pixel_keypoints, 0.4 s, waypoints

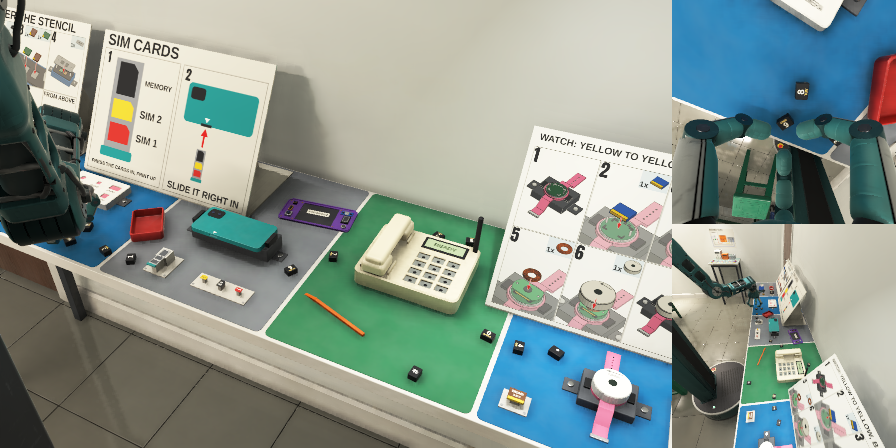R -499 13 1135, 0 79 61, 86 30 -40, 32, tips 0 -25 136, 21 12 136, -21 12 136. Base. Camera 734, 0 -79 -61

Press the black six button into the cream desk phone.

R218444518225516517247530516t500500500i500501500m500501500
